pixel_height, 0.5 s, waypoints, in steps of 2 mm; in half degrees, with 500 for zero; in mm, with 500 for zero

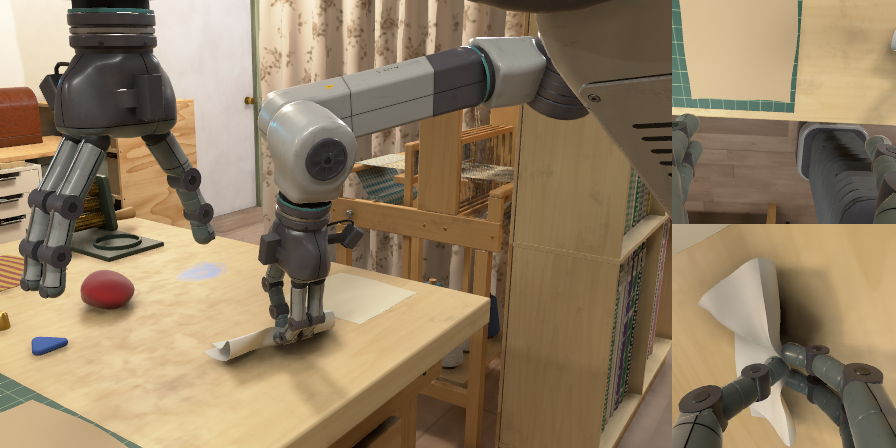R -60 328 753, -15 96 22, 55 27 -79, 0, tips 0 -7 143, 12 6 145, -12 6 145. L -159 152 503, 0 100 0, 59 0 81, 126, tips 0 75 145, 12 -74 147, -12 -74 147. Camera 1238, 0 26 97, 100 0 0

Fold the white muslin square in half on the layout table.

R293339450522500515504t500493501i500507501m500506501 L130247543500500500500
